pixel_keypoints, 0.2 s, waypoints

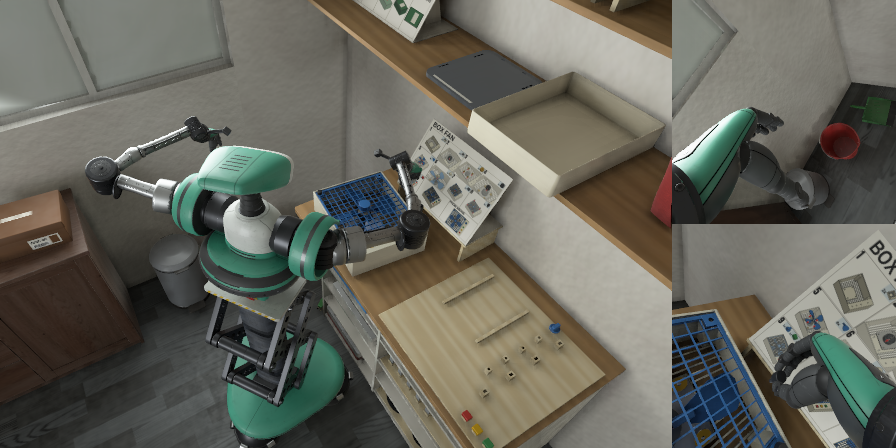R 273 -164 1883, 0 67 74, 58 -61 55, 12, tips 15 34 124, 23 61 125, 7 60 125, -10 43 56, -22 42 51. L -464 -275 1830, 0 67 75, -1 75 -67, 96, tips 15 12 123, 21 -106 124, 4 -106 125, -13 -107 122, -28 -104 102. Base. Camera 2271, -1 -67 -74

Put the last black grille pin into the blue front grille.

R561389520557426521559421518t501512496i499494498m500493497r500500500l501499501 L374355500377407500383379500
